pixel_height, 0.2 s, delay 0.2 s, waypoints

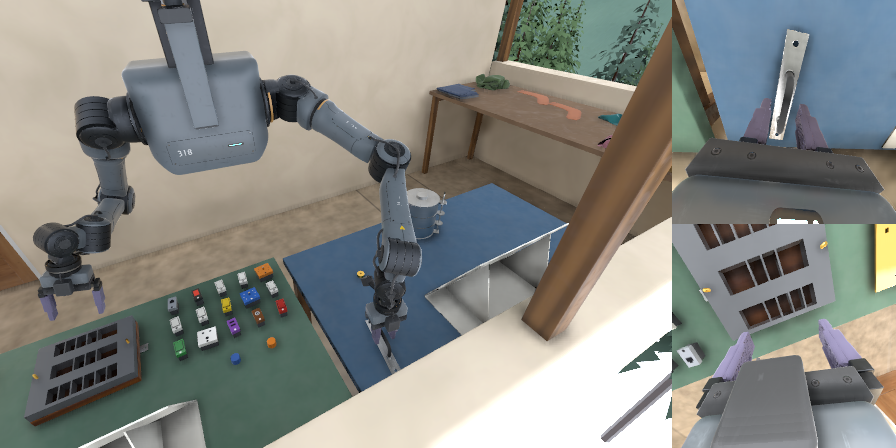R -695 685 557, -11 97 -22, -93 -18 -32, 94. L 109 784 536, -1 100 0, 94 1 33, 36. Base. Camera 835, -2 60 80, 100 3 0

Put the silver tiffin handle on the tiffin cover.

R077310150 L383334049499500500500 B500500500
